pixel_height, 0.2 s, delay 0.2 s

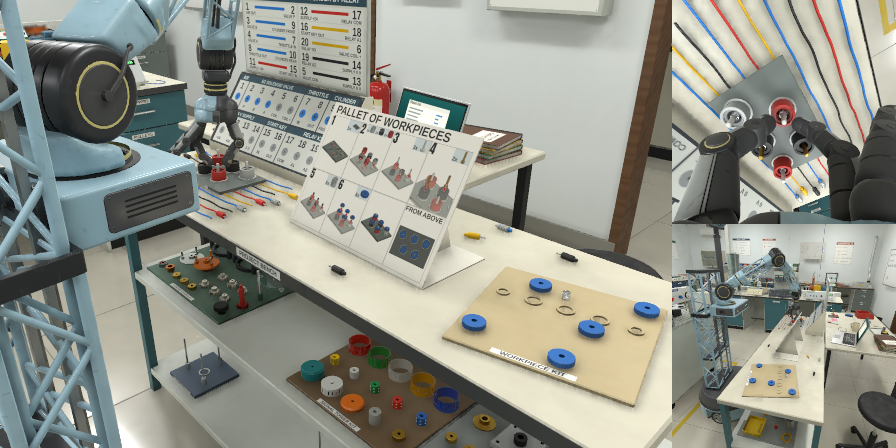R -328 488 1546, -6 100 -1, -99 -6 -13, 21, tips 0 -23 176, 30 121 160, 0 21 178, -30 123 159. Base. Camera 566, 0 41 91, 100 1 0

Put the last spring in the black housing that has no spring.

R218143121500500500499t500500500i500505495m500500500r500503497 B500500500
